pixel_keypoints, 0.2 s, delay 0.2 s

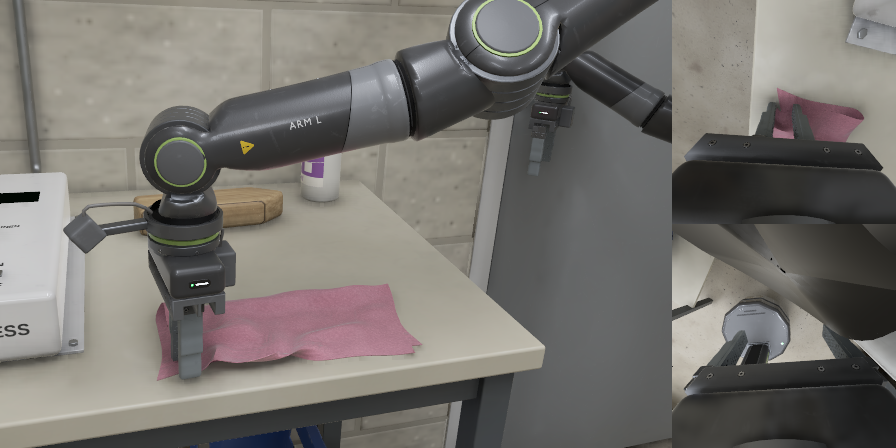R 398 -121 1330, -6 93 37, 44 -31 84, 110. L -147 129 668, -7 93 37, -42 -37 83, 23. Camera 1207, 6 -93 -37

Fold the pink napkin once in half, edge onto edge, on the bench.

R712315500695418500708395500 L350537494346684499358725492
